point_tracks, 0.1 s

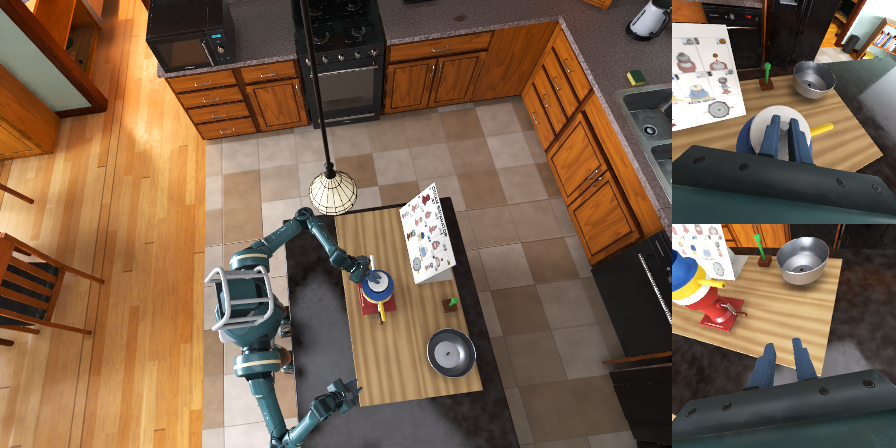R 81 640 1553, 64 -9 76, 55 75 -37, 24. L 178 239 1691, 80 49 34, -38 86 -35, 12. Base. Camera 2900, -7 -40 -91
0: (336.2, 397.7, 1.462)
1: (352.4, 379.5, 1.562)
2: (358.7, 389.6, 1.545)
10: (354.4, 265.9, 1.650)
11: (375.1, 281.9, 1.685)
12: (377.6, 275.1, 1.696)
base: (0.000, 0.000, 0.000)

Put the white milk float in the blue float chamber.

10: (354.5, 266.3, 1.653)
11: (375.6, 280.9, 1.690)
12: (377.2, 276.7, 1.697)
